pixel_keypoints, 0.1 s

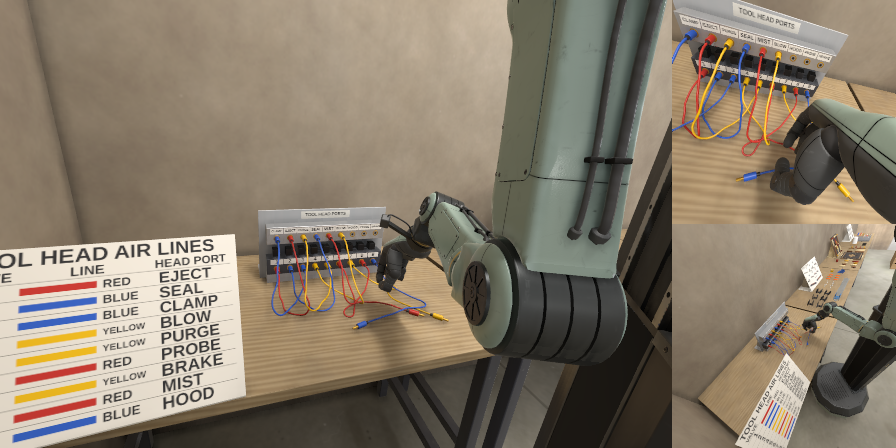R 112 158 759, -36 92 18, 2 -19 98, 9, tips 22 36 129, 24 76 130, 8 52 90, -13 48 79. Base. Camera 491, 6 -94 -32

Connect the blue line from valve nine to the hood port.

R554544490540613493535604492t501501500i500500500m500500500r500500500 B500500500
